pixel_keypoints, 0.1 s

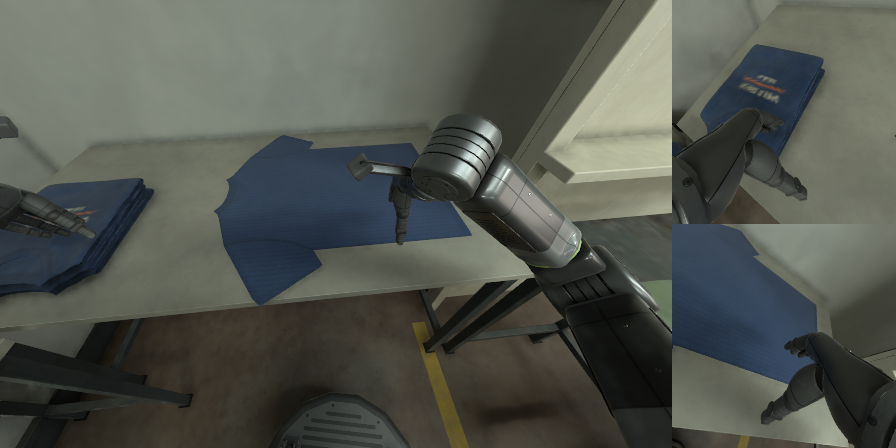R 126 -16 459, 2 68 74, 9 -73 67, 96, tips 15 -12 123, 21 106 124, 4 106 125, -13 107 122, -28 104 102. L -524 7 461, 37 54 76, 82 18 -54, 96, tips 15 12 123, 21 -106 124, 4 -106 125, -13 -107 122, -28 -104 102. Base. Head 5 38. Camera 461, -1 -67 -74

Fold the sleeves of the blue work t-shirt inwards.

R573411500563520500557459500 L208431554291496531280480542 B500500500
